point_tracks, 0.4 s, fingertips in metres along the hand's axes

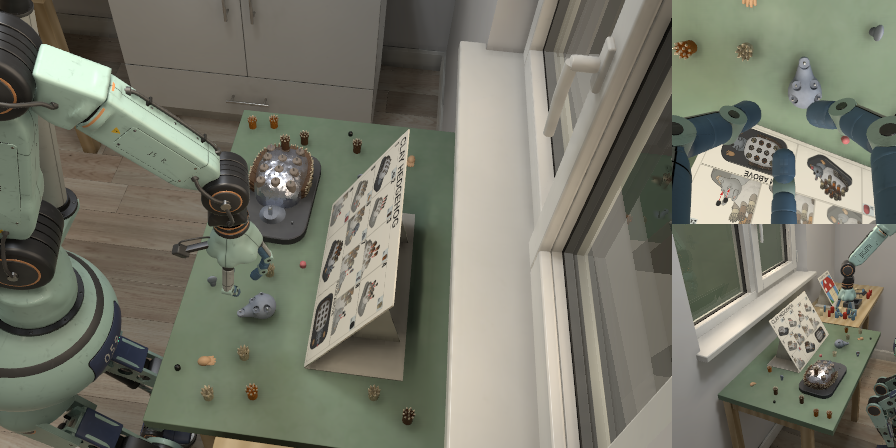R -173 96 1229, -2 63 78, 21 -76 62, 37, tips 0 -27 147, 23 13 147, -23 13 146. Base. Camera 1210, 2 -63 -78
0: (232.5, 235.6, 1.135)
1: (234.1, 289.3, 1.211)
2: (243.6, 263.7, 1.247)
3 thumb: (0.000, -0.027, 0.147)
4 index: (0.023, 0.013, 0.147)
5 middle: (-0.023, 0.013, 0.146)
base: (0.000, 0.000, 0.000)

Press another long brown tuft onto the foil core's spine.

0: (245.8, 279.7, 1.086)
1: (246.6, 333.3, 1.161)
2: (256.3, 304.9, 1.197)
4 index: (0.024, 0.013, 0.147)
5 middle: (-0.023, 0.014, 0.146)
